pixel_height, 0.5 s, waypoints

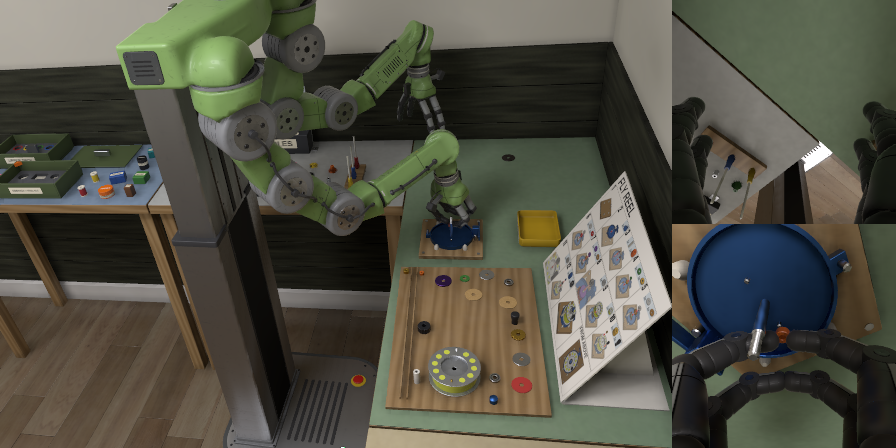R 197 1004 1372, 13 98 16, -78 0 63, 5, tips 18 -11 132, 18 10 131, -18 6 129, -18 -6 129. L 146 862 1670, 0 100 0, 54 0 -84, 126, tips 18 74 147, 18 -74 147, -18 -74 147, -18 74 147. Base. Camera 1041, -7 58 81, 99 12 0

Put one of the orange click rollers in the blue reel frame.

R454223026500500500495t500508495i500487492m500492495r500508495 L420122179 B500500500
